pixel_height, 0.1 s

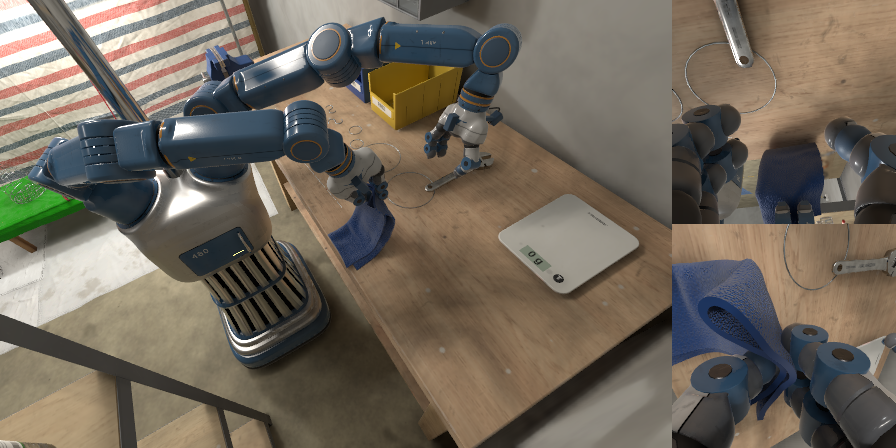R 5 493 446, 44 88 19, 80 -48 36, 0, tips 0 -11 117, 16 7 119, -16 7 119. L 174 506 529, -29 94 -18, 42 -5 -91, 56, tips 0 40 116, 15 -38 117, -15 -38 117. Camera 642, -12 80 59, 99 14 0

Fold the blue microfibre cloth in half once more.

R363185175500500501500t500516489i499490494m501489494 L448157135t500500500i500500500m500500500
